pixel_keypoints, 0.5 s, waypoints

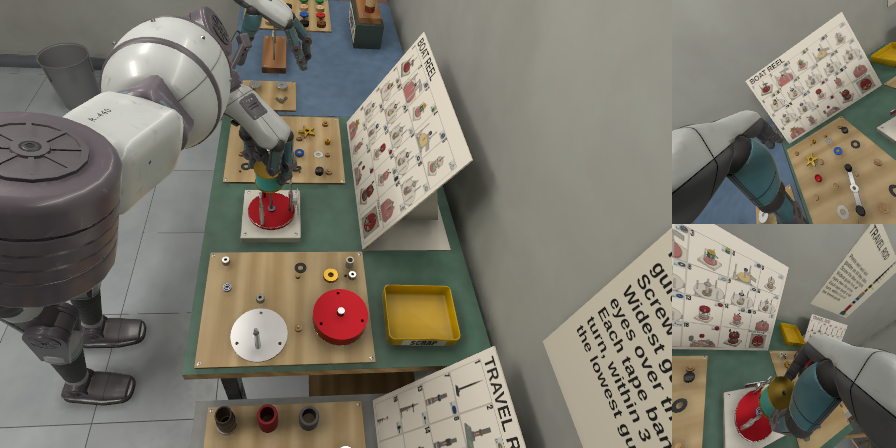R -129 -104 818, -8 62 78, 80 50 -32, 30, tips 22 22 153, 22 90 154, 9 56 79. L -146 -375 975, -9 62 78, -99 -1 -11, 119, tips 21 14 152, 30 -130 154, 6 -130 154. Base. Camera 728, 8 -62 -78

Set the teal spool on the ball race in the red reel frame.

R429350512425418508439431514t501515498i502486498m500500500 L434175500 B500500500
